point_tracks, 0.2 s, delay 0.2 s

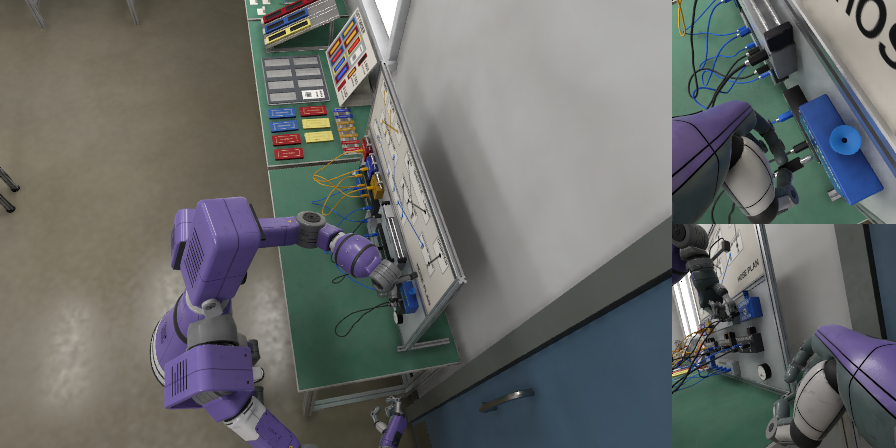R 145 562 1382, -30 -46 84, 76 -65 -8, 12, tips 18 28 106, 18 66 108, 6 43 74, -10 40 66. L 181 256 1424, 24 84 49, 19 45 -87, 0, tips 18 -35 106, 20 -55 107, 7 -45 62, -10 -43 55. Base. Camera 1576, 8 -52 -85
0: (397.1, 433.8, 1.282)
1: (377.2, 404.2, 1.384)
2: (384.9, 398.0, 1.381)
3: (0.018, 0.028, 0.106)
4: (0.018, 0.066, 0.108)
5: (0.006, 0.043, 0.074)
6: (-0.010, 0.040, 0.066)
10: (383.7, 272.8, 1.365)
11: (391.6, 303.6, 1.415)
12: (389.8, 299.8, 1.433)
13: (0.018, -0.035, 0.106)
14: (0.020, -0.055, 0.107)
15: (0.007, -0.045, 0.062)
16: (-0.010, -0.043, 0.055)
base: (0.000, 0.000, 0.000)

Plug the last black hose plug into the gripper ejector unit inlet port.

0: (397.1, 433.8, 1.282)
1: (377.2, 404.3, 1.384)
2: (384.9, 398.0, 1.381)
5: (0.006, 0.043, 0.073)
10: (386.5, 271.8, 1.365)
11: (392.5, 303.0, 1.415)
12: (390.5, 299.3, 1.432)
13: (0.019, -0.042, 0.103)
14: (0.021, -0.048, 0.103)
